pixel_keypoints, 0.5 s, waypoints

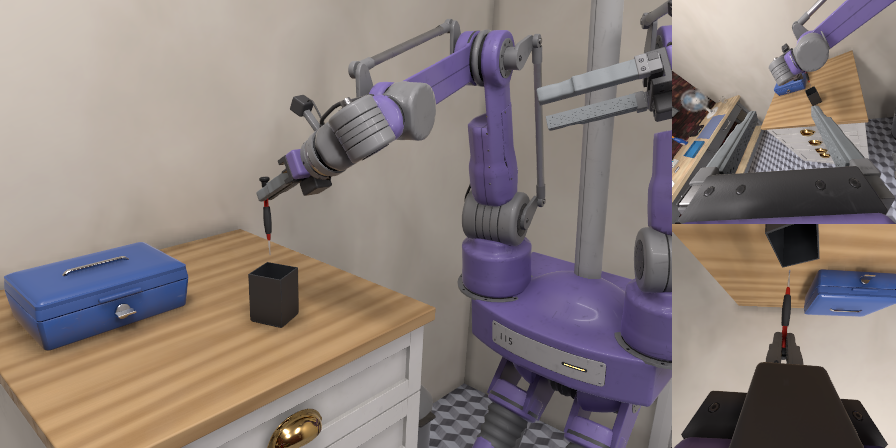R -110 -49 964, -61 32 73, -72 15 -67, 6. L 251 -133 687, -90 20 40, 43 17 89, 80. Camera 458, 0 -95 -31

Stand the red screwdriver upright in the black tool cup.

R474465519438501515428503519
